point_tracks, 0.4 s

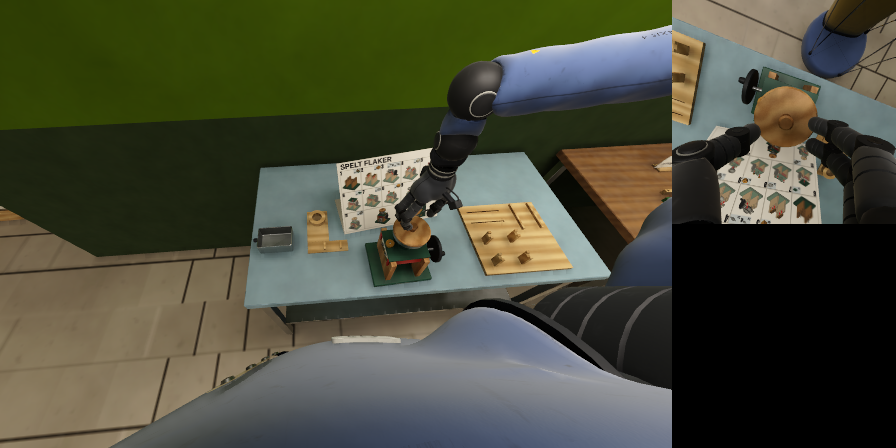R 239 -22 715, 1 54 84, -93 32 -20, 60, tips 0 -42 176, 15 40 178, -15 40 178. Base. Camera 894, 0 -54 -84
0: (431.3, 187.8, 0.614)
1: (429.9, 211.2, 0.723)
2: (406.1, 219.8, 0.707)
3: (0.000, -0.042, 0.176)
4: (0.015, 0.040, 0.178)
5: (-0.015, 0.040, 0.178)
base: (0.000, 0.000, 0.000)

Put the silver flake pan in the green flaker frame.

0: (431.7, 187.6, 0.616)
1: (430.2, 210.9, 0.725)
2: (406.4, 219.5, 0.709)
3: (0.000, -0.041, 0.176)
base: (-0.018, 0.018, 0.000)
